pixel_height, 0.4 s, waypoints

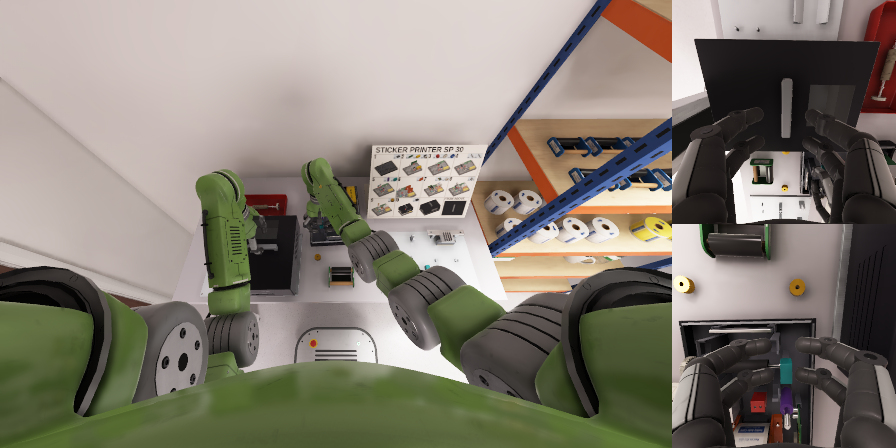R -53 749 410, 1 98 -21, -100 0 -6, 23, tips 18 -19 131, 18 19 131, -18 19 131, -18 -19 131. L -251 640 309, 0 100 0, 0 0 100, 46, tips 18 31 147, 18 -31 147, -18 -31 146, -18 31 147. Base. Head 0 60. Camera 827, 0 87 50, 100 0 0

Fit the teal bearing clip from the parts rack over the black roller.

R358241091500503500503t500499500i500502501m500501500r500499500 L256239187500500500501t500499500i500500499m500500500r500500500 B500500500
